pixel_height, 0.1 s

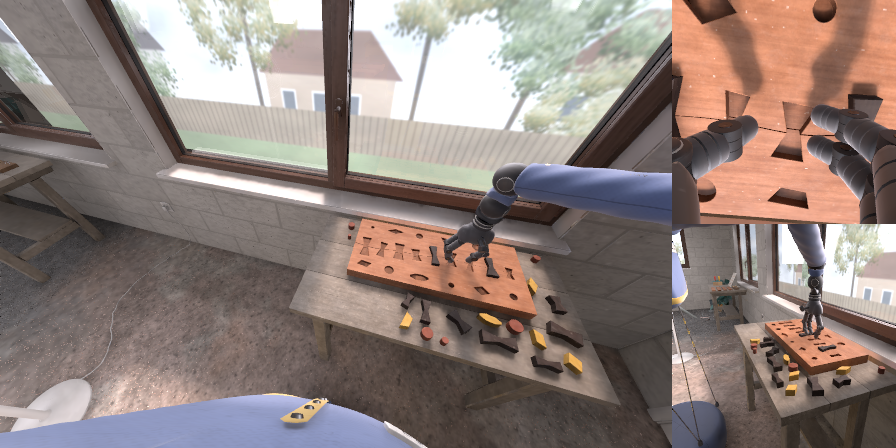R 478 708 523, -1 100 1, -98 -1 22, 45, tips 0 -35 176, 15 33 178, -15 33 178. Base. Camera 794, 0 71 71, 100 1 0

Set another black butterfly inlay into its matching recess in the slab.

R478263085500500500501t500499500i500500500m500500500 B500500500
